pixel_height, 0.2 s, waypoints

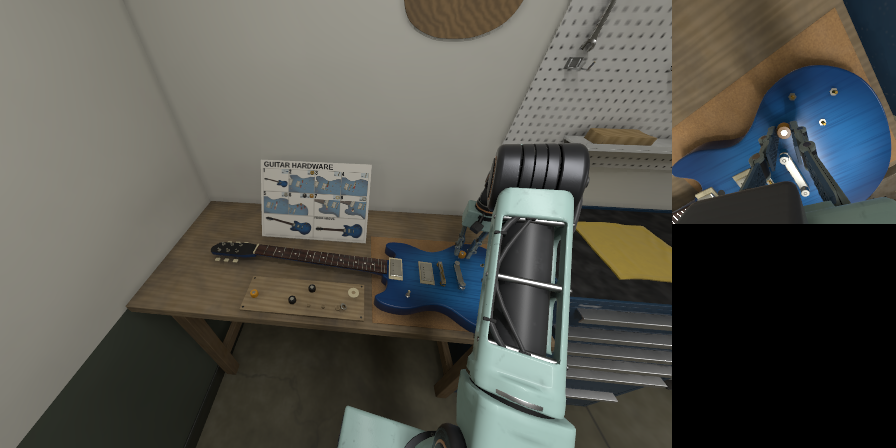R 432 604 535, 0 100 1, 91 0 -41, 22. Base. Head 15 42. Camera 688, 0 67 74, 100 0 0

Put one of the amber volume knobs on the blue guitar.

R463250083500500500490 B500500500
